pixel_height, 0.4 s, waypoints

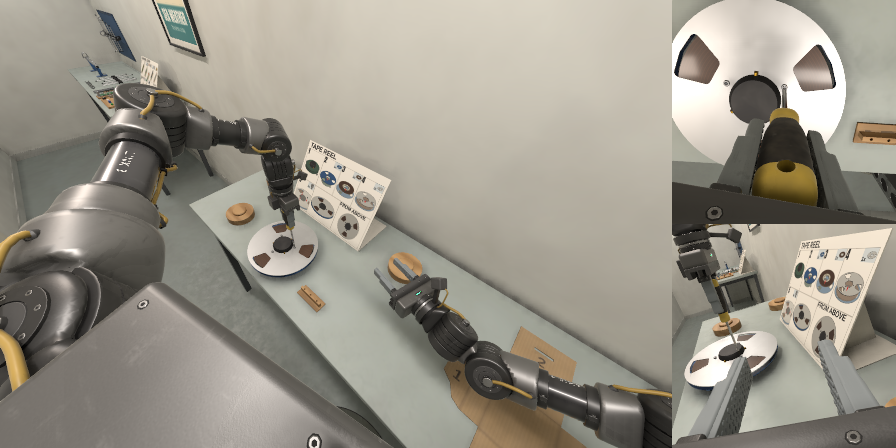R 139 539 355, -50 9 86, 87 0 50, 55. L -159 562 560, 0 100 0, 60 0 -80, 33. Base. Head 30 46. Camera 750, 0 72 69, 100 0 0

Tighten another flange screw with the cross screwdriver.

R387267211500500500500 L288218191500497500468 B500500501 E496500
